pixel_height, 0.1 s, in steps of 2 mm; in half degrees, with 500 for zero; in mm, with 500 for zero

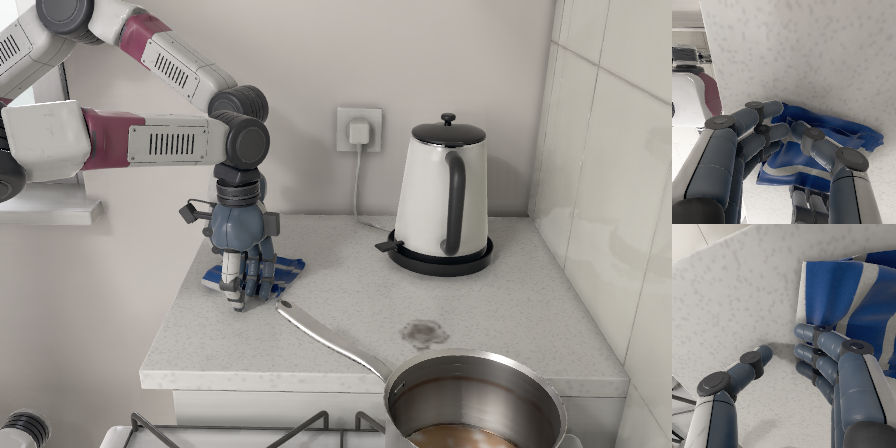R -134 486 821, 0 100 -3, 27 3 96, 22, tips 0 -21 145, 23 19 146, 0 19 146, -23 19 147. L -165 480 960, -7 100 0, 99 7 -8, 0, tips 0 16 144, 23 -10 145, 0 -2 141, -23 -10 146. Camera 1416, 0 41 91, 100 0 0

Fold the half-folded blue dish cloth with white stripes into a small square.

R244292464500500500499t500500500i500500500m500500500r500499500 L236245468t500498499i500500500m500504498r500500500
